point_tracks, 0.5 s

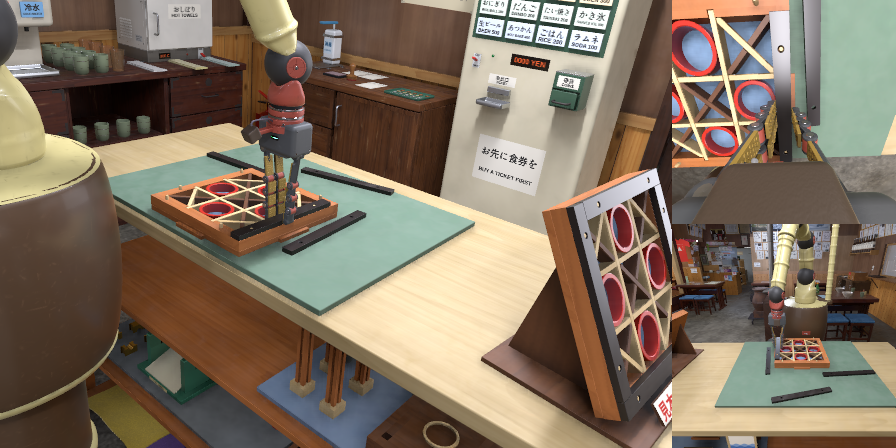R -104 -25 1080, -8 90 43, 76 33 -56, 23. Base. Camera 507, 8 -90 -42
0: (283.5, 150.2, 1.029)
1: (273.1, 206.3, 1.092)
2: (288.9, 213.5, 1.068)
base: (0.000, 0.000, 0.000)

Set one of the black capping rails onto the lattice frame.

0: (283.6, 150.5, 1.030)
1: (271.3, 205.9, 1.096)
2: (290.8, 214.7, 1.066)
